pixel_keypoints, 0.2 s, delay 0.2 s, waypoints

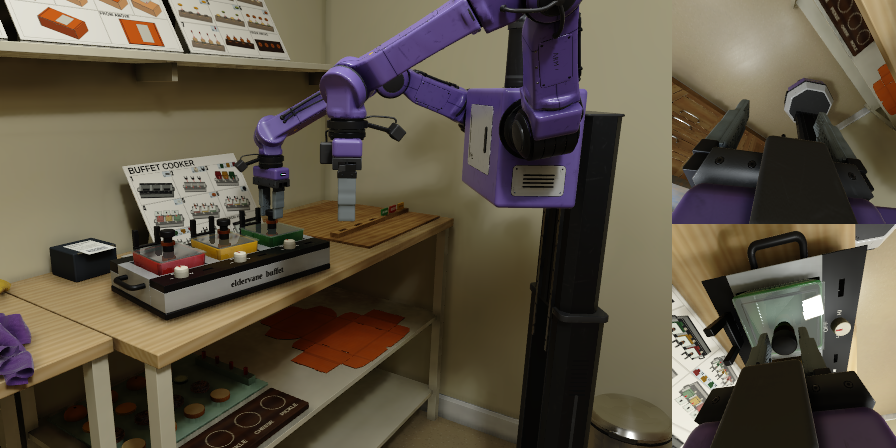R -172 -31 1474, -1 97 24, 73 17 -66, 41. L 18 -29 971, -1 97 24, 1 -24 97, 94. Base. Camera 472, 1 -97 -24

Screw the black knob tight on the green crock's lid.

R434415500425480493446483507 L510372500 B500500500
